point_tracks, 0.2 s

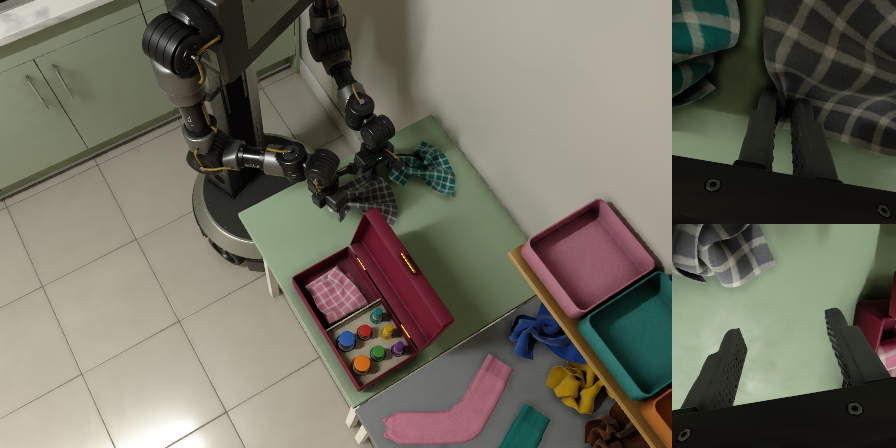R -11 -39 1829, 11 49 86, 71 57 -42, 60. L 105 -153 1973, -4 47 88, -81 51 -31, 13. Base. Camera 1753, 3 -40 -91
0: (325.7, 185.7, 1.725)
1: (320.9, 201.1, 1.845)
2: (341.1, 217.3, 1.812)
10: (373.8, 149.1, 1.867)
11: (365.8, 174.6, 1.968)
12: (374.5, 169.3, 1.978)
base: (0.000, 0.000, 0.000)

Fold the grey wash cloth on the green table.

0: (325.8, 185.8, 1.725)
1: (320.9, 201.1, 1.845)
2: (341.1, 217.4, 1.812)
10: (373.8, 149.4, 1.868)
11: (366.2, 174.2, 1.970)
12: (373.6, 169.6, 1.979)
